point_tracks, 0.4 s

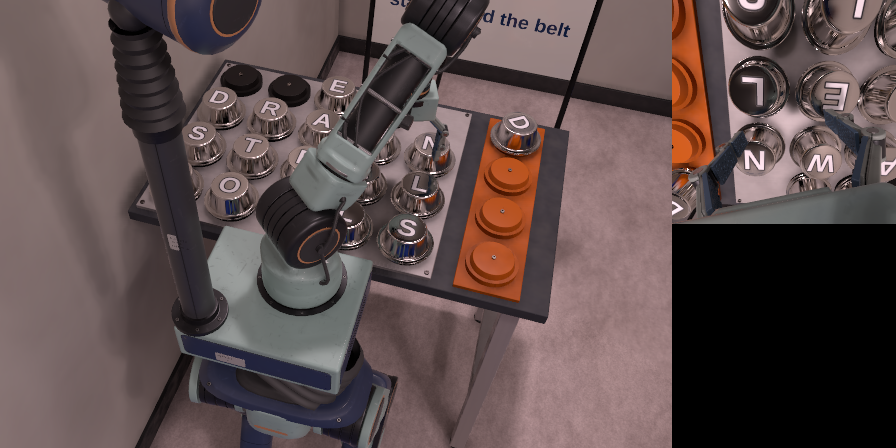R 144 -146 1489, -3 64 77, -100 1 -5, 126. Base. Camera 1127, 3 -64 -77
0: (408.7, 111.7, 1.397)
1: (436.1, 154.4, 1.493)
2: (368.4, 154.7, 1.486)
base: (0.000, 0.000, 0.000)

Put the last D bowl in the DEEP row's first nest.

0: (461.7, 95.6, 1.432)
1: (485.8, 143.7, 1.516)
2: (419.5, 132.6, 1.533)
